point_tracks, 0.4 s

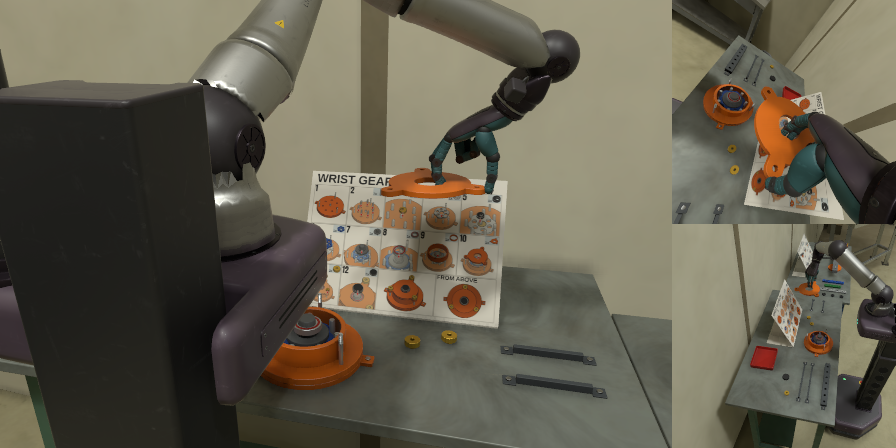R 220 -71 904, 2 93 36, -87 -17 47, 68, tips 16 5 125, 24 88 125, 7 89 125, -10 43 56, -22 41 51. Base. Camera 586, -1 -93 -36
0: (468.7, 111.1, 0.860)
1: (489.5, 185.2, 0.883)
2: (438.8, 178.5, 0.924)
3: (0.016, 0.005, 0.125)
4: (0.024, 0.088, 0.125)
5: (0.007, 0.089, 0.125)
6: (-0.010, 0.043, 0.056)
7: (-0.022, 0.041, 0.051)
base: (0.000, 0.000, 0.000)

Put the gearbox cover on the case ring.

0: (468.8, 110.2, 0.859)
1: (484.7, 183.9, 0.886)
2: (442.4, 178.1, 0.920)
3: (0.018, 0.046, 0.117)
4: (0.023, 0.065, 0.123)
5: (0.006, 0.073, 0.123)
7: (-0.021, 0.041, 0.051)
base: (-0.066, 0.089, -0.003)
